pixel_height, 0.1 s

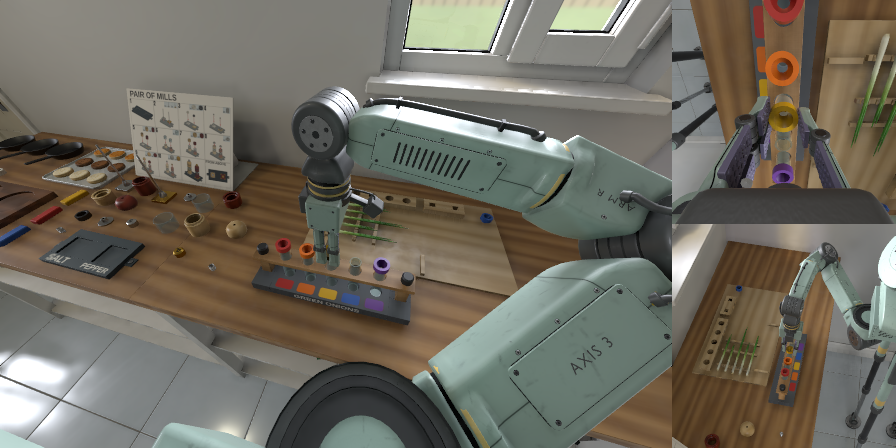R -10 359 288, 0 100 0, 25 0 97, 30. Base. Camera 500, 0 71 71, 100 0 0

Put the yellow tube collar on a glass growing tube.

R330251134501500500495 B500500500
